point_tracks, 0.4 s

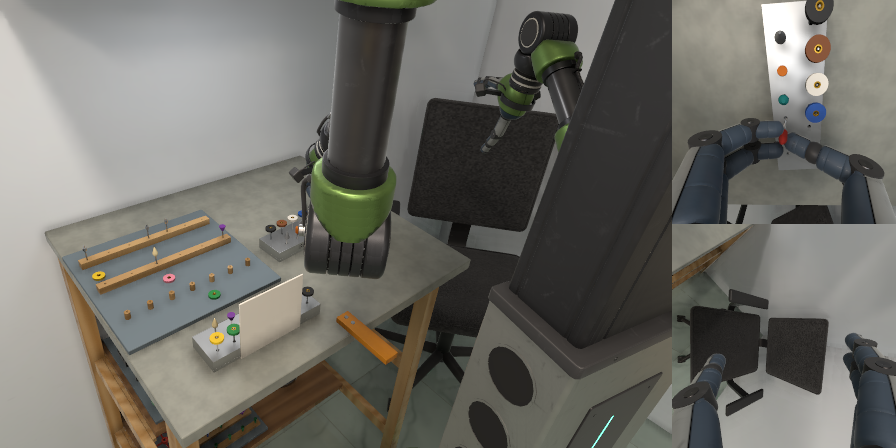R 327 -239 1073, -21 12 97, 0 -99 12, 126, tips 0 -75 146, 12 74 147, -12 74 147. L -33 -24 1051, -9 83 55, -60 -49 64, 0, tips 0 9 129, 12 -9 131, -12 -7 130. Base. Camera 629, 9 -83 -55
0: (515.0, 93.7, 0.957)
1: (485.2, 146.5, 1.065)
2: (482.7, 82.1, 1.082)
3: (0.000, -0.075, 0.146)
4: (0.012, 0.074, 0.147)
5: (-0.012, 0.074, 0.147)
10: (323.7, 161.7, 0.985)
11: (316.9, 209.7, 1.057)
12: (322.3, 214.1, 1.045)
13: (0.000, 0.009, 0.129)
14: (0.012, -0.009, 0.131)
15: (-0.012, -0.007, 0.130)
base: (0.000, 0.000, 0.000)

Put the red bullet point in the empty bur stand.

0: (514.9, 93.8, 0.957)
1: (485.2, 146.5, 1.065)
2: (482.6, 82.1, 1.082)
10: (322.9, 167.4, 0.991)
11: (316.1, 214.7, 1.064)
12: (321.6, 219.2, 1.051)
13: (0.000, 0.007, 0.128)
14: (0.012, -0.006, 0.130)
